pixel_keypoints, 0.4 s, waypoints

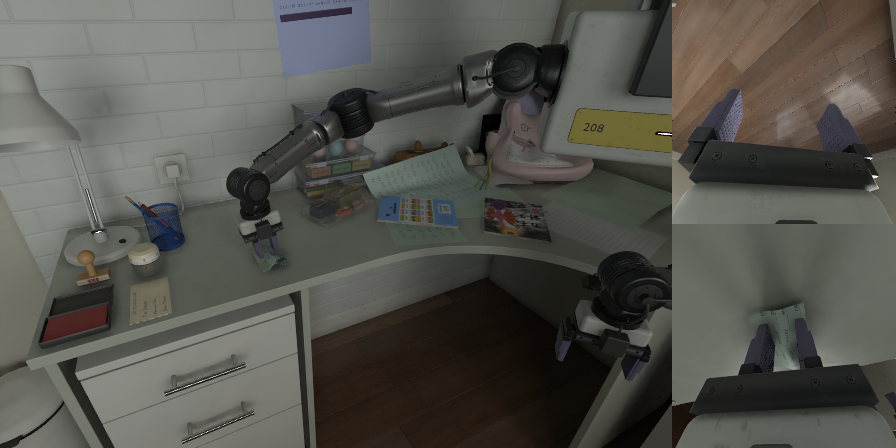R -171 59 900, 13 83 55, 88 -35 33, 28. L 462 240 655, 0 87 49, 92 20 -35, 94. Camera 1263, 0 -87 -49

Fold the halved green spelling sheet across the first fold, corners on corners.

R427473515424541505440535506 L780622500792712501719683500
